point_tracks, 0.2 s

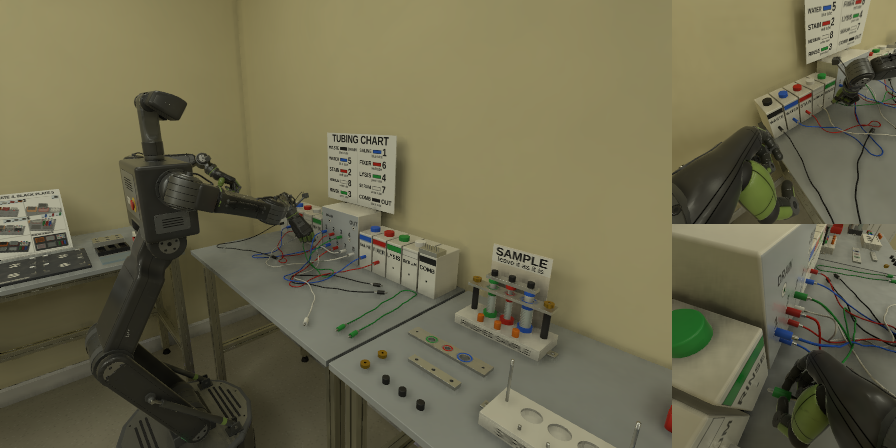R -118 76 1684, 19 70 69, 61 47 -64, 2, tips 17 34 106, 18 56 108, 7 45 63, -10 43 56, -22 42 51. L -520 -137 1810, 19 97 -13, -92 13 -38, 17, tips 17 -24 106, 17 -69 108, 6 -44 74, -10 -40 66, -22 -39 59. Base. Camera 1445, -1 -96 -28
0: (302.5, 221.3, 1.601)
1: (307.9, 238.4, 1.691)
2: (310.5, 240.8, 1.677)
3: (0.017, 0.034, 0.106)
4: (0.018, 0.056, 0.108)
5: (0.007, 0.045, 0.063)
6: (-0.010, 0.043, 0.056)
7: (-0.022, 0.042, 0.051)
10: (225.8, 171.9, 1.826)
11: (225.5, 195.5, 1.803)
12: (233.2, 194.7, 1.817)
13: (0.017, -0.024, 0.106)
14: (0.017, -0.069, 0.108)
15: (0.006, -0.044, 0.074)
16: (-0.010, -0.040, 0.066)
17: (-0.022, -0.039, 0.059)
base: (0.000, 0.000, 0.000)

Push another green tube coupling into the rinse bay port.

0: (304.5, 221.0, 1.607)
1: (309.9, 238.1, 1.697)
2: (312.4, 240.3, 1.684)
3: (0.020, 0.050, 0.098)
4: (0.022, 0.041, 0.099)
5: (0.007, 0.044, 0.064)
6: (-0.010, 0.043, 0.055)
10: (225.7, 171.9, 1.826)
11: (225.5, 195.5, 1.803)
12: (233.2, 194.8, 1.817)
14: (0.016, -0.070, 0.108)
15: (0.006, -0.043, 0.074)
17: (-0.022, -0.040, 0.059)
